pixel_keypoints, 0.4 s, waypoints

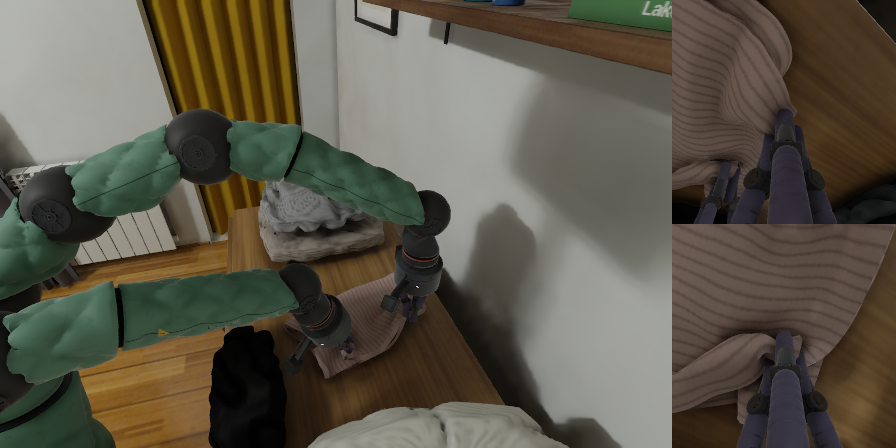R 20 245 713, 33 60 73, 93 -9 -35, 8. L 153 180 710, 3 81 59, 98 10 -19, 7. Camera 645, -3 -81 -59

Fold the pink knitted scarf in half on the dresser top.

R487645504502680502512681505 L580566502580632503569629501
